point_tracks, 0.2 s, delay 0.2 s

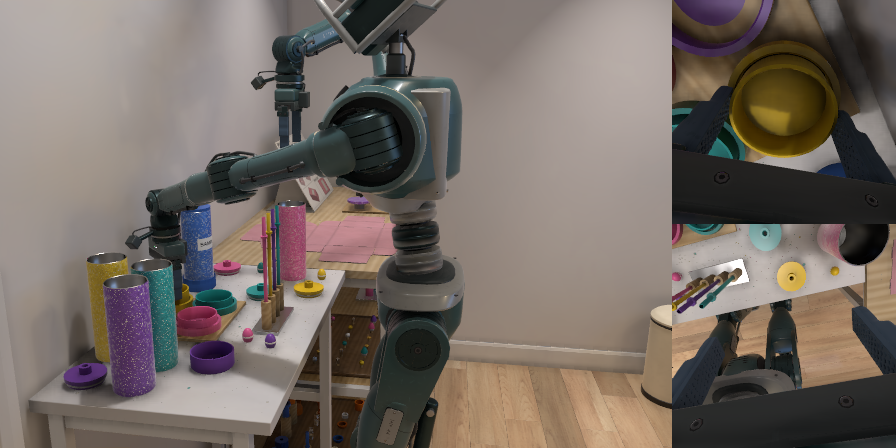R -107 -199 1542, 0 97 25, 17 -25 95, 110. L -391 152 1525, 1 97 25, -58 -20 79, 84. Base. Camera 587, 0 -97 -25
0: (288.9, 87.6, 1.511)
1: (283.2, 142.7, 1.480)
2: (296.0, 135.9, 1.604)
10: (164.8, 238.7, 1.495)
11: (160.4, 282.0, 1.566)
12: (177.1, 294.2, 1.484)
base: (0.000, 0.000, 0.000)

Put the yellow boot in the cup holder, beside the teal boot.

10: (165.3, 243.6, 1.498)
11: (161.6, 287.3, 1.563)
12: (176.3, 298.2, 1.491)
